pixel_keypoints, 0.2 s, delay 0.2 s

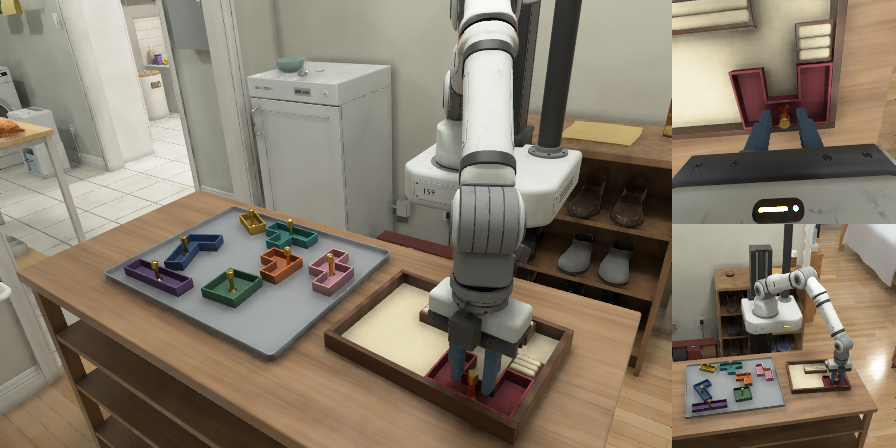R 175 194 629, 6 89 45, 76 25 -60, 32. Base. Camera 1378, -6 -89 -45

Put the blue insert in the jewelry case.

R638557472614668475652692474 B500500500
